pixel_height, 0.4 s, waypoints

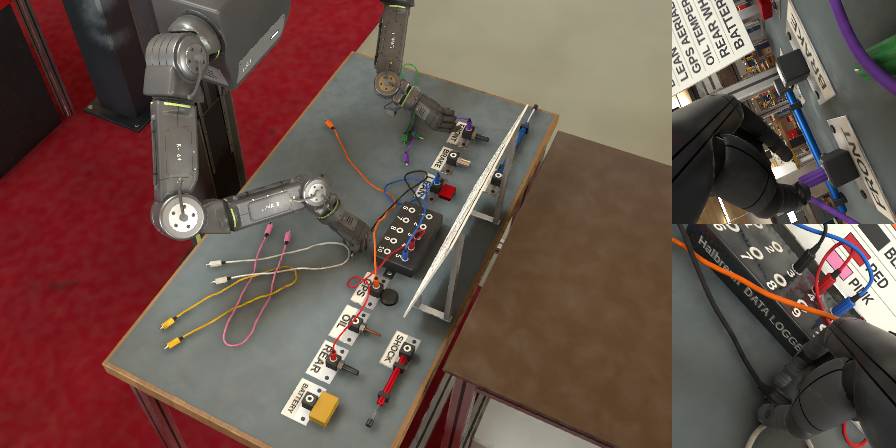R 6 1368 1032, 0 100 0, 94 0 -33, 9, tips 13 24 105, 13 55 106, 5 36 63, -8 33 56, -18 33 51. L 267 1323 1388, 89 41 22, -24 1 97, 13, tips 13 -22 105, 13 -57 105, 6 -37 62, -8 -34 55, -18 -33 50. Base. Camera 1381, -2 78 63, 100 3 0

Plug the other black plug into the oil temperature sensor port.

R354246010500500500499t499502500i500500499m500500500r500500500l500500500 L454122057500500500499t500500500i500500500m500500500r500500500l500500499 B500500500
